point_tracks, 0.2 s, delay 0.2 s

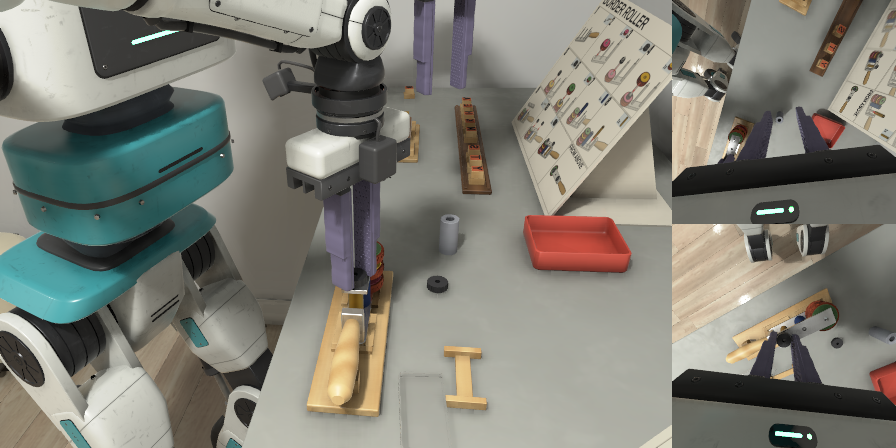R 20 50 634, 4 86 50, 69 -39 61, 25. L 142 -192 786, 4 87 50, 91 -24 33, 42. Base. Camera 1272, -4 -87 -50
0: (350.5, 168.1, 0.574)
1: (339.0, 277.9, 0.621)
2: (367.1, 259.7, 0.648)
10: (444.9, -15.0, 0.726)
11: (459.9, 76.7, 0.796)
12: (420.4, 83.9, 0.776)
base: (0.000, 0.000, 0.000)

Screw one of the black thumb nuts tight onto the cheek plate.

0: (350.2, 168.3, 0.574)
1: (337.1, 273.5, 0.628)
2: (369.6, 264.1, 0.640)
10: (445.0, -14.9, 0.726)
11: (460.0, 76.8, 0.796)
12: (420.5, 84.0, 0.776)
